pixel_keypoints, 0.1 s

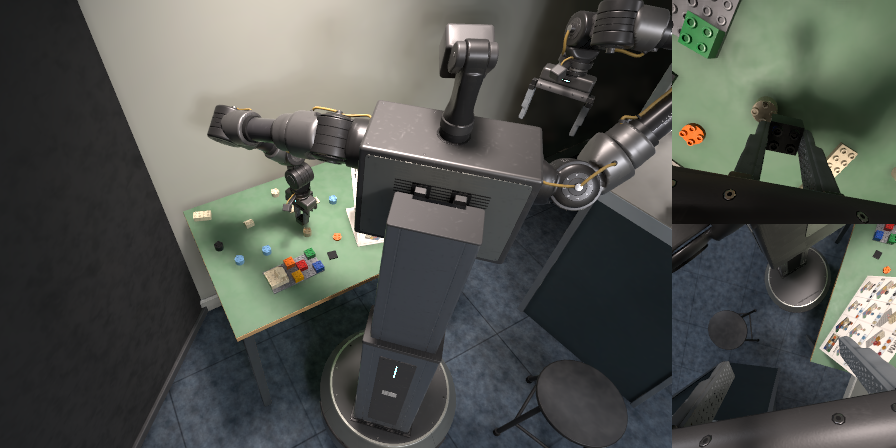R 507 -245 1070, -13 77 62, -84 -42 35, 110. L -122 -23 1616, -1 65 76, -74 -52 42, 31. Base. Camera 2022, 1 -65 -76

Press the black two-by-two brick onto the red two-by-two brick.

R732272500 L463472477463504474466508481 B500500500
